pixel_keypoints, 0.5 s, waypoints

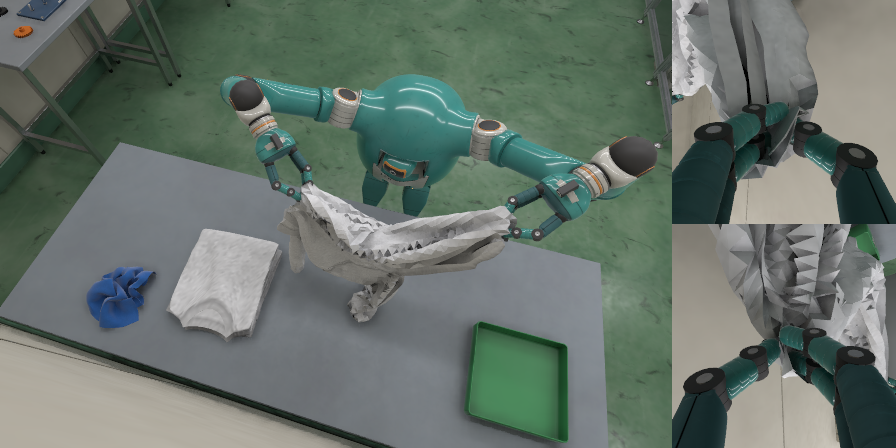R -80 -72 845, 49 86 13, 82 -50 28, 0, tips 0 -11 147, 12 5 147, -12 8 148. L 320 10 707, -81 53 24, 40 81 -43, 0, tips 0 5 146, 12 -4 147, -12 -5 147. Base. Camera 1218, 1 -47 -88

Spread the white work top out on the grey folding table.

R454414549479481555485474556t500531481i500477487m500476486 L715406423654469409647455410t500472482i500523487m500521488 B500500500
